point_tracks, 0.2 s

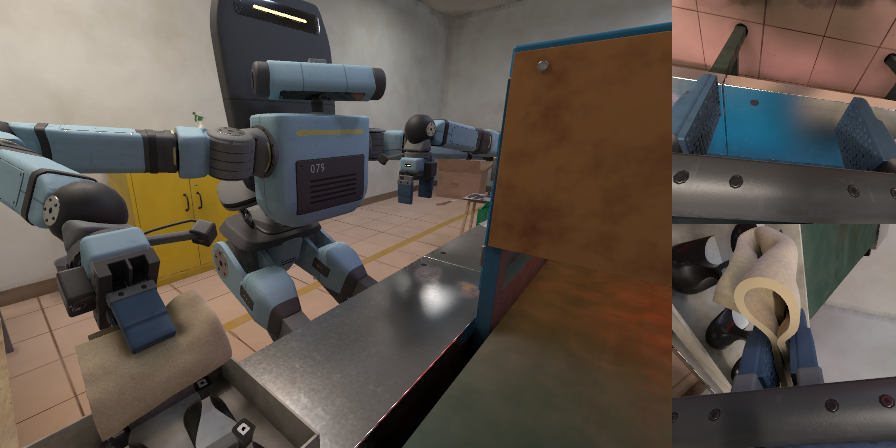R -180 110 313, 61 70 -36, 42 -68 -60, 12. L 216 -76 881, 1 96 29, 68 -21 70, 94. Camera 1060, -1 -96 -29
0: (104.1, 246.4, 0.357)
1: (147.2, 344.4, 0.323)
2: (149.8, 328.9, 0.304)
10: (417.5, 149.6, 0.847)
11: (424.9, 191.8, 0.921)
12: (403.4, 198.3, 0.841)

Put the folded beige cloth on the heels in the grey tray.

0: (103.4, 248.4, 0.360)
1: (146.6, 343.9, 0.323)
2: (148.4, 330.4, 0.307)
